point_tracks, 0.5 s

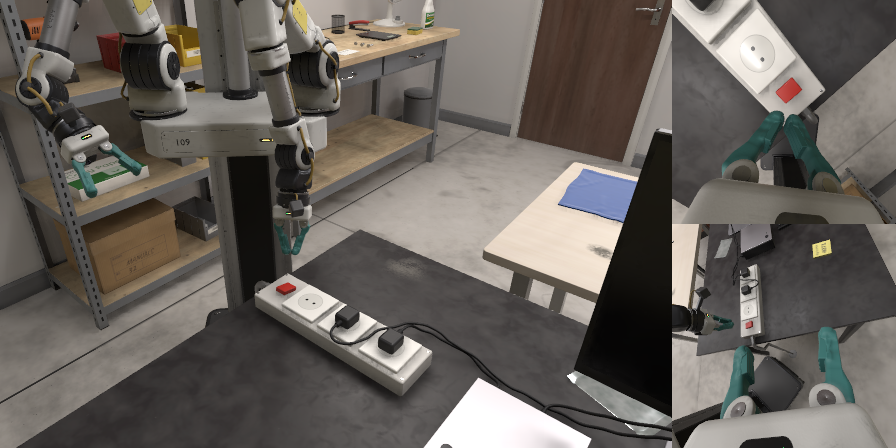R -384 -78 864, 64 77 -2, -60 49 -63, 72. L -93 51 1040, -5 98 18, -99 -7 9, 1. Camera 688, 1 -86 -50
0: (68.5, 124.6, 0.867)
1: (135.2, 166.5, 0.894)
2: (88.2, 189.6, 0.835)
10: (292.4, 189.9, 1.019)
11: (285.1, 247.0, 1.041)
12: (295.3, 247.8, 1.039)

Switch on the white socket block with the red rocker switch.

0: (68.6, 124.8, 0.866)
1: (135.3, 166.8, 0.893)
2: (88.2, 189.8, 0.835)
10: (293.9, 177.4, 1.026)
11: (270.6, 233.2, 1.051)
12: (312.8, 236.4, 1.043)
